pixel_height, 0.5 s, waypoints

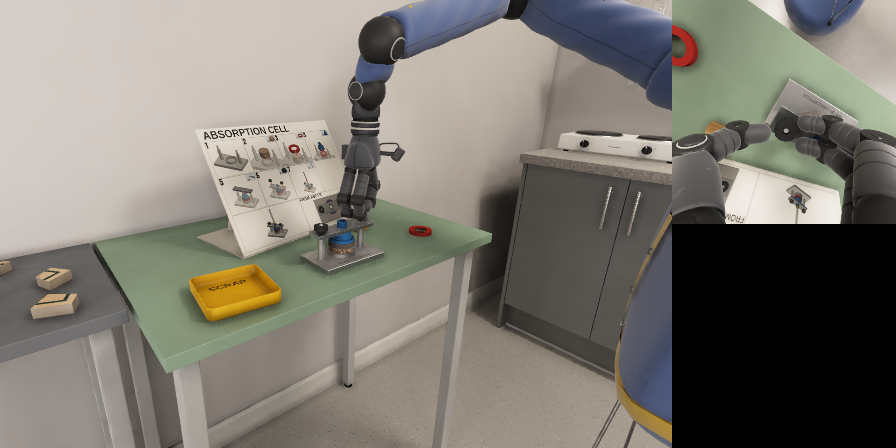R 61 271 847, -1 100 0, -41 0 -91, 29, tips 0 -27 158, 15 25 161, -15 25 160. Base. Camera 359, 0 33 94, 100 -1 0

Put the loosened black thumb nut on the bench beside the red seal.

R361214088499612500501t500500500i500501500m500500500 B500500500
